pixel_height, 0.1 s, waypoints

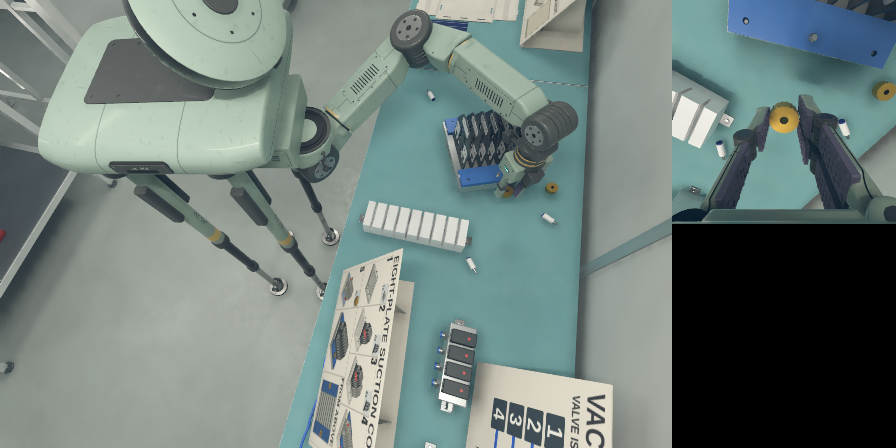R 320 826 419, 0 100 0, 96 0 29, 28. Base. Camera 947, -12 91 39, 99 13 0

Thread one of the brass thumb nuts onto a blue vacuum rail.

R507177114500498500472 B500500500
